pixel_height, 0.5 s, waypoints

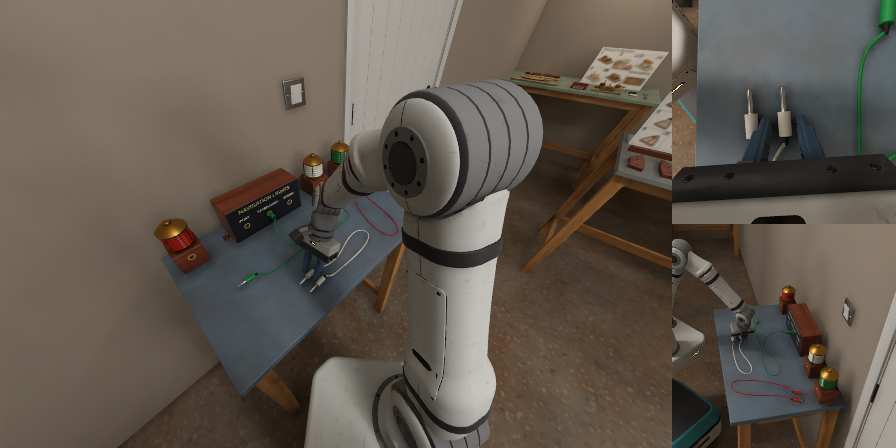R -71 550 360, -24 92 -31, -79 0 61, 29. Base. Camera 565, 0 70 71, 100 0 0

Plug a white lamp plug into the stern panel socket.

R310270015500500500471 B500500500
